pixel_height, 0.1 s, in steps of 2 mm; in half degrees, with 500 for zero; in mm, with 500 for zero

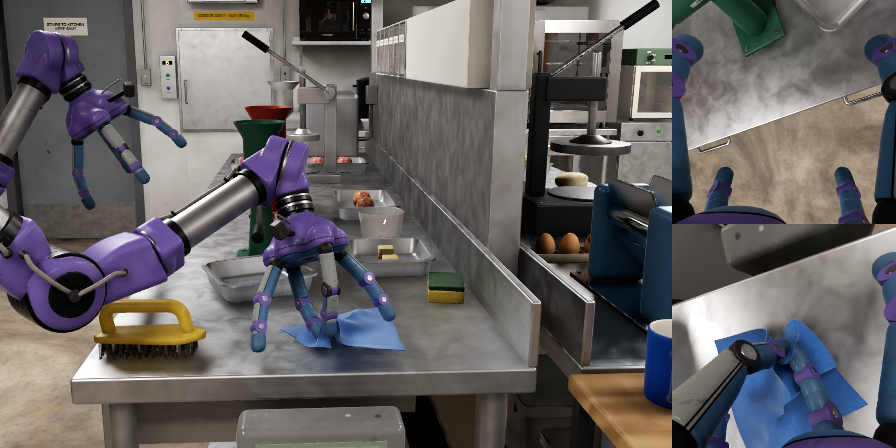R -15 397 1034, 26 87 -41, -46 49 74, 0, tips 0 -4 179, 116 0 177, 4 12 181, -116 0 177. L -411 217 1444, 49 85 16, 39 -5 -92, 195, tips 0 110 179, 110 0 179, 0 -110 179, -110 0 179. Camera 1308, 0 22 98, 100 0 0

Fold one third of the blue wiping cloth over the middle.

R326325456t500507494i505500498m496483488r496500498 L134170546
